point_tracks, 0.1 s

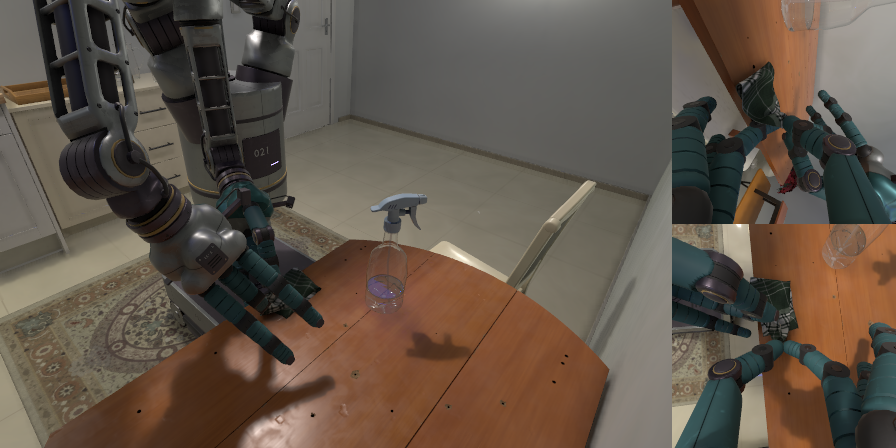R -156 140 718, 38 61 69, 68 32 -66, 0, tips 0 -15 231, 37 145 221, 0 10 234, -37 146 221. L -135 106 788, 41 78 -47, 22 -59 -78, 0, tips 0 12 233, 37 -124 232, 0 -15 237, -37 -124 232. Camera 1354, 2 -85 -53
0: (214.2, 262.4, 0.635)
1: (249.4, 294.6, 0.725)
2: (255.1, 299.4, 0.712)
3: (0.000, -0.015, 0.231)
4: (0.037, 0.145, 0.221)
5: (0.000, 0.010, 0.234)
6: (-0.037, 0.146, 0.221)
10: (251.8, 228.4, 0.844)
11: (270.0, 271.6, 0.780)
12: (269.2, 276.3, 0.795)
13: (0.000, 0.012, 0.233)
14: (0.037, -0.124, 0.232)
15: (0.000, -0.015, 0.237)
16: (-0.037, -0.124, 0.232)

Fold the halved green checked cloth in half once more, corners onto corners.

0: (219.2, 260.5, 0.654)
1: (254.6, 293.2, 0.741)
2: (260.2, 297.3, 0.727)
3: (0.000, -0.013, 0.230)
5: (0.000, 0.007, 0.233)
6: (-0.037, 0.145, 0.221)
10: (251.7, 228.7, 0.842)
11: (270.3, 272.2, 0.778)
12: (269.4, 276.8, 0.794)
13: (0.000, 0.004, 0.230)
14: (0.037, -0.123, 0.232)
15: (0.000, 0.000, 0.231)
16: (-0.037, -0.123, 0.233)
